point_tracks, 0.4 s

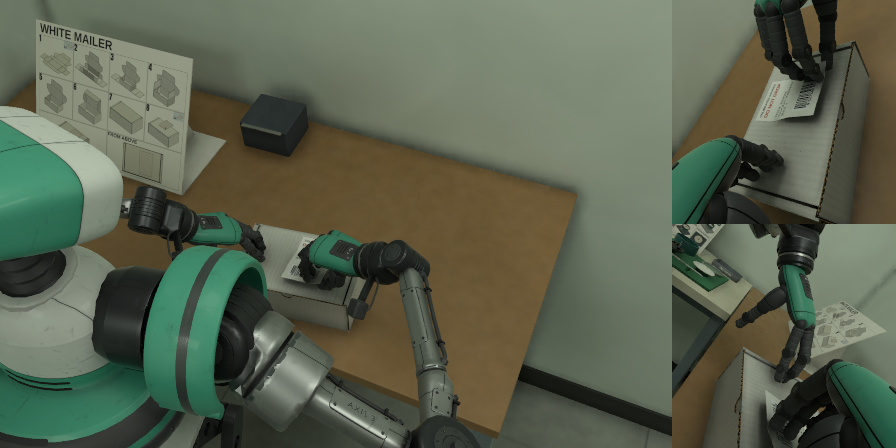R -37 97 1214, -27 46 85, -80 -59 6, 14, tips 15 30 124, 21 59 126, 4 59 125, -13 58 121, -28 59 109. L -195 78 1257, 3 65 76, -89 36 -27, 96, tips 15 12 123, 21 -106 124, 5 -110 125, -13 -107 122, -28 -103 103. Base. Camera 1094, -6 -65 -76
0: (332.1, 249.0, 1.112)
1: (321.9, 283.2, 1.213)
2: (306.7, 271.9, 1.215)
3: (0.015, 0.030, 0.124)
4: (0.021, 0.059, 0.126)
5: (0.004, 0.059, 0.125)
6: (-0.013, 0.058, 0.121)
7: (-0.028, 0.059, 0.109)
10: (218.5, 223.0, 1.166)
11: (199.2, 277.4, 1.242)
12: (258.2, 253.9, 1.273)
13: (0.015, 0.012, 0.123)
14: (0.021, -0.106, 0.124)
15: (0.005, -0.110, 0.125)
16: (-0.013, -0.107, 0.122)
17: (-0.028, -0.103, 0.103)
base: (0.000, 0.000, 0.000)

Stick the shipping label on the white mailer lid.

0: (337.2, 252.1, 1.103)
1: (332.8, 290.4, 1.201)
2: (315.6, 278.9, 1.206)
3: (0.015, 0.032, 0.123)
4: (0.021, 0.062, 0.125)
5: (0.004, 0.061, 0.125)
6: (-0.013, 0.063, 0.121)
7: (-0.028, 0.064, 0.109)
10: (220.4, 224.2, 1.172)
11: (199.4, 278.6, 1.245)
12: (258.3, 256.1, 1.278)
14: (0.022, -0.106, 0.123)
15: (0.003, -0.109, 0.126)
17: (-0.028, -0.104, 0.102)
